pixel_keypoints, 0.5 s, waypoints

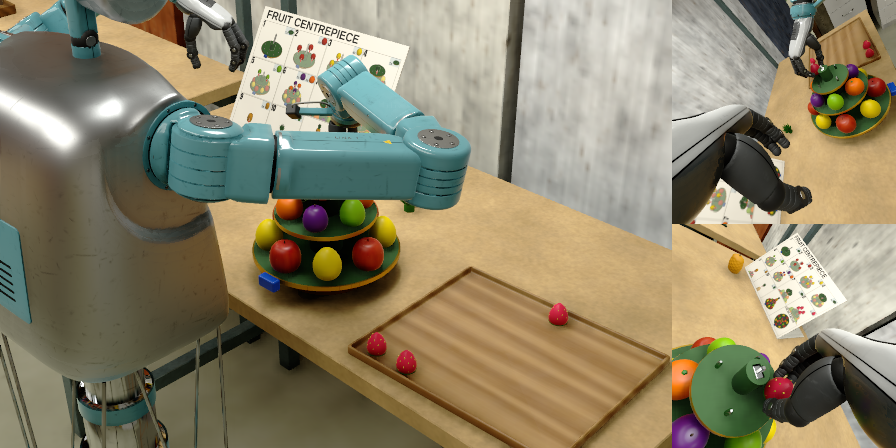R 14 -106 1794, 1 86 51, 11 -51 85, 25, tips 15 26 124, 21 66 125, 4 66 125. L -226 -301 1924, 2 86 51, -98 -8 18, 55, tips 15 -12 124, 21 -81 125, 4 -82 125. Base. Camera 1897, -2 -86 -51

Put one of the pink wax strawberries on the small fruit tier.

R506324504507425508508412500t501515496i499490497m501495498 L374166500359257500399260500t499500500i500500500m500501500 B500500500
